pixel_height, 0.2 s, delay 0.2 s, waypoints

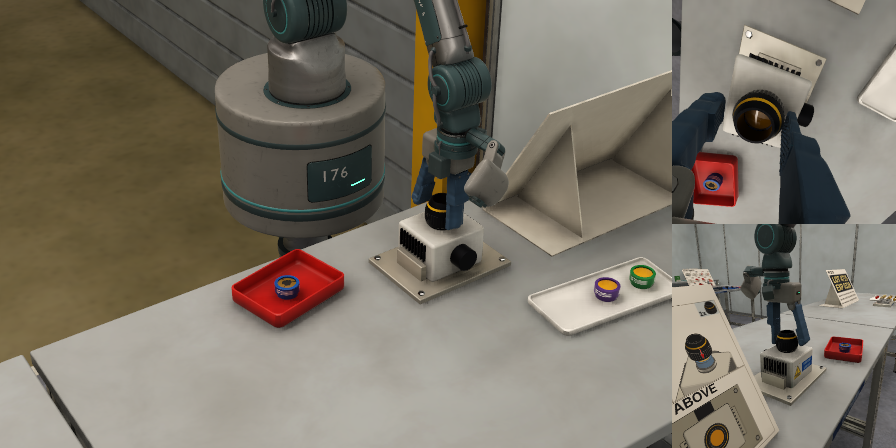R 180 972 1521, 0 100 0, 59 0 -80, 69. Base. Camera 1082, -1 54 84, 100 1 0

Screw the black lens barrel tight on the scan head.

R454217110500482500500 B500500500
